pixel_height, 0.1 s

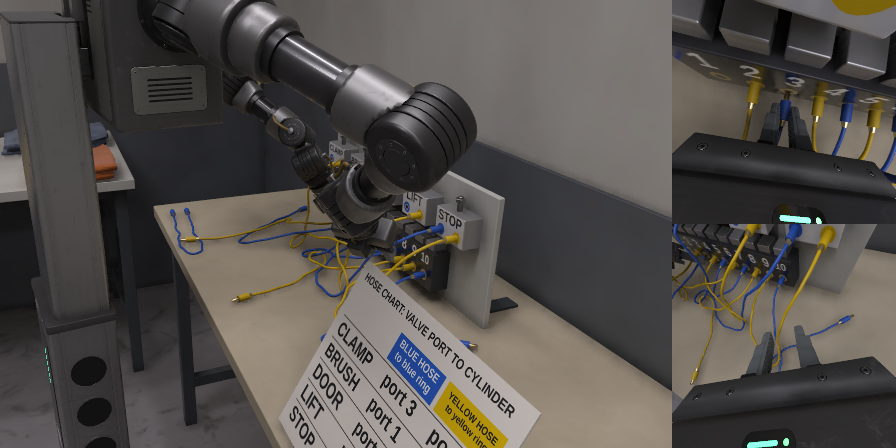R 98 493 1096, 35 71 61, 87 0 -50, 30. L 52 617 1552, 50 84 22, 41 0 -91, 13. Base. Camera 687, 1 37 93, 100 -3 0

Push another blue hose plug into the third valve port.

L350222070500500500487 B500500500
